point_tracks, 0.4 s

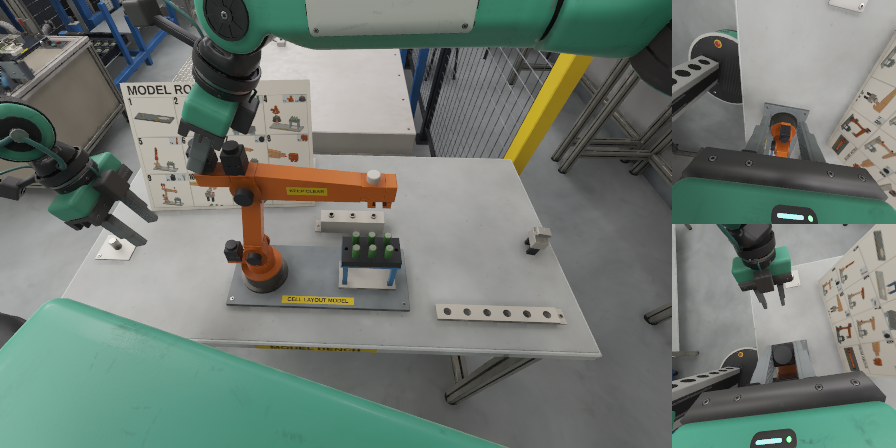R -188 -96 435, -50 52 69, 4 -79 61, 28. L -332 6 541, 31 59 75, 3 -79 62, 40. Base. Head 17 52. Camera 624, 0 -61 -79
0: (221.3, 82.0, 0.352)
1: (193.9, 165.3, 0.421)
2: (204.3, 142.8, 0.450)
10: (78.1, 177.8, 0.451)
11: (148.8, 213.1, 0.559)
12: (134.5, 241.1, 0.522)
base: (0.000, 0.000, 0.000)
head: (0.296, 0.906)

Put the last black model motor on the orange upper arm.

0: (221.7, 87.3, 0.357)
1: (193.1, 172.2, 0.421)
2: (206.1, 143.5, 0.459)
10: (78.3, 177.7, 0.452)
11: (148.8, 213.2, 0.559)
12: (134.7, 240.9, 0.522)
head: (0.294, 0.906)
